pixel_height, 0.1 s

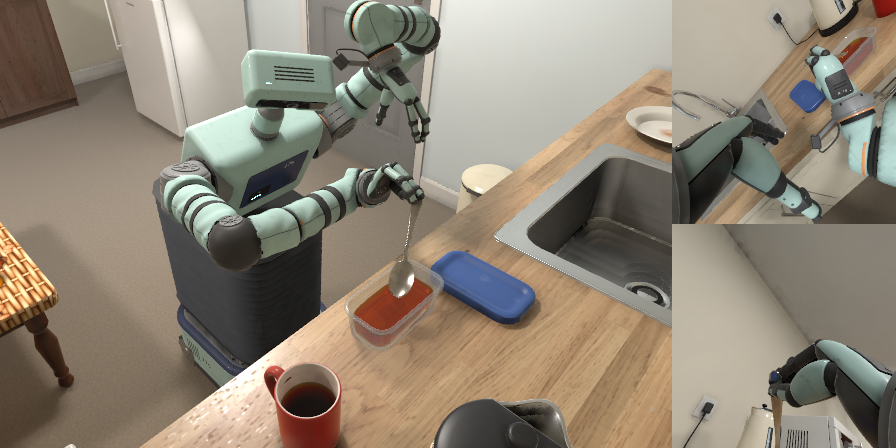R 128 469 688, 52 5 -85, -23 -95 -20, 0, tips 14 34 104, 20 43 106, 6 42 105. L 121 452 900, 0 100 0, -71 0 70, 81, tips 13 10 103, 18 -89 104, 3 -90 105. Camera 616, 0 60 80, 100 0 0

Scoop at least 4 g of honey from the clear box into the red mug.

R413198147500500500501t501527486i495482491m499489494 L397128164500500500500
